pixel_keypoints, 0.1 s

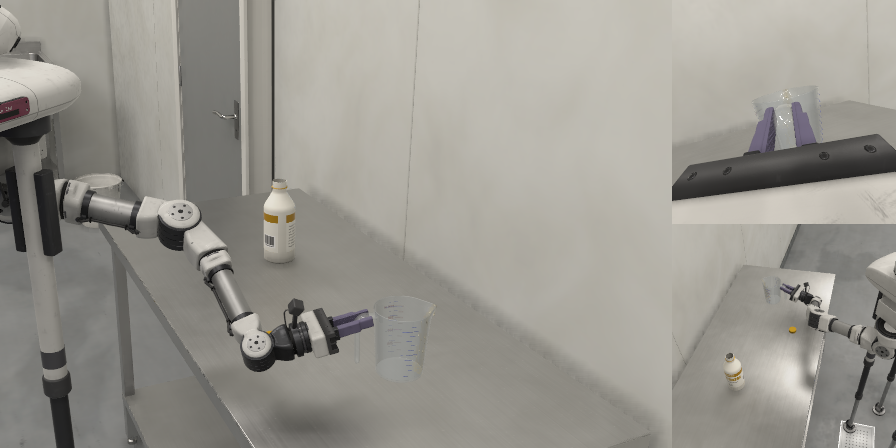R 59 192 1639, 95 -27 15, 24 35 -91, 22. Camera 899, 3 -93 -35

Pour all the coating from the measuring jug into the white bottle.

R471666500527637494530644506
